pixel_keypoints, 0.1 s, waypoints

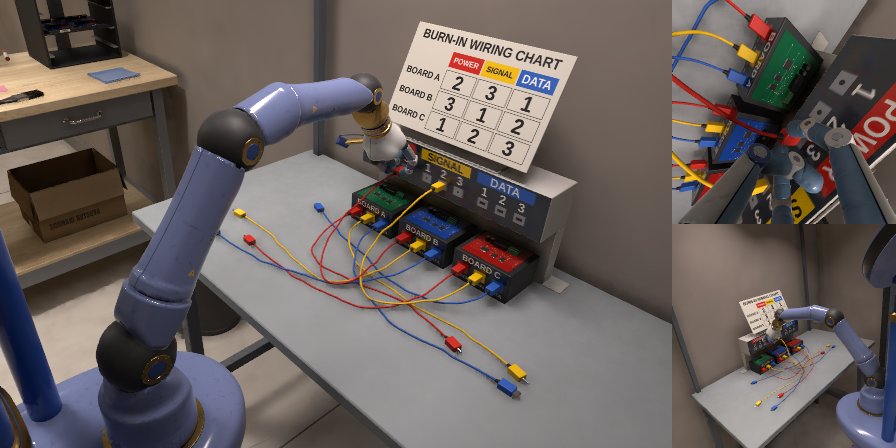R 135 -117 1215, 34 50 79, 61 -76 22, 22, tips 0 28 102, 15 4 144, -14 4 143. Base. Camera 1569, 3 -85 -53

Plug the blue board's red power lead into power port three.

R549368509560424510568411507t500500500i484498492m515499493 B500501500
